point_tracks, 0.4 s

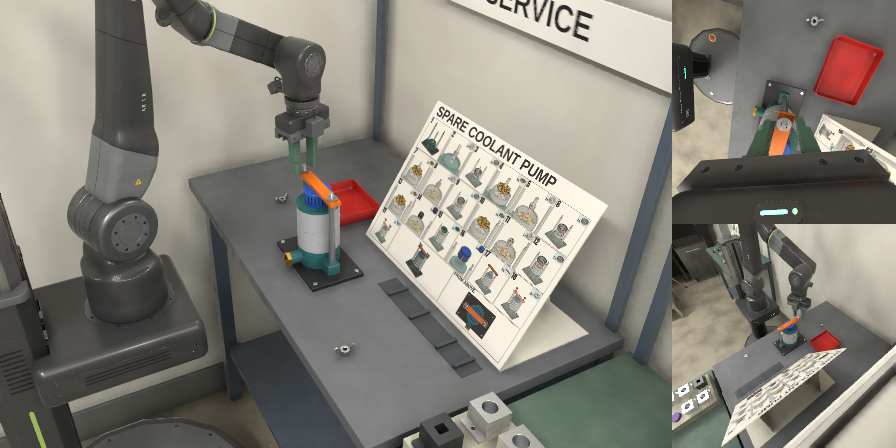R -67 -125 1397, 0 83 55, 68 -40 61, 34. Base. Camera 873, 0 -83 -55
0: (301.4, 109.7, 1.331)
1: (293.3, 167.7, 1.380)
2: (311.8, 158.7, 1.413)
base: (0.000, 0.000, 0.000)

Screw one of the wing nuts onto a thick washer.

0: (294.8, 94.9, 1.355)
1: (289.3, 153.2, 1.402)
2: (303.3, 143.2, 1.441)
